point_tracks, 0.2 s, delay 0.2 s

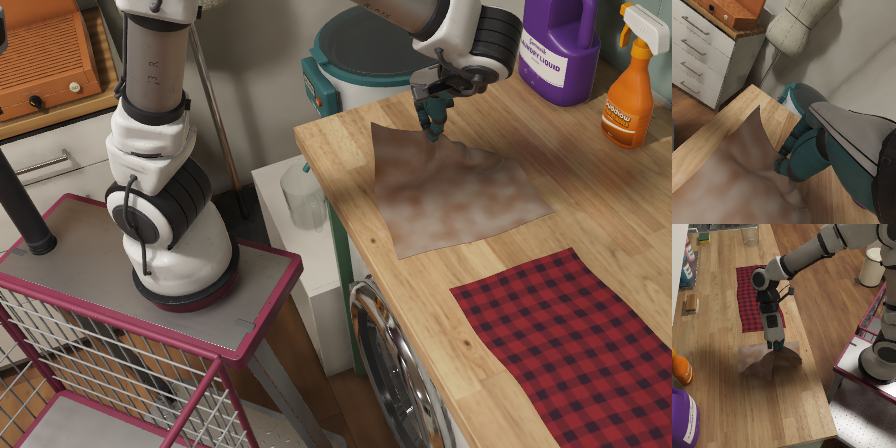R 143 -142 995, 10 67 74, -36 -67 66, 0, tips 15 38 124, 17 53 125, 6 45 63, -10 44 55. Camera 1668, -11 -69 -71
0: (429.9, 62.0, 0.907)
1: (432.5, 133.2, 0.988)
2: (426.6, 125.7, 1.001)
3: (0.015, 0.038, 0.124)
4: (0.017, 0.053, 0.125)
5: (0.006, 0.045, 0.063)
6: (-0.010, 0.044, 0.055)

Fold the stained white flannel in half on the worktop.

0: (447.9, 89.9, 0.877)
1: (442.7, 153.6, 0.971)
2: (436.5, 143.9, 0.982)
3: (0.016, 0.045, 0.121)
4: (0.017, 0.047, 0.122)
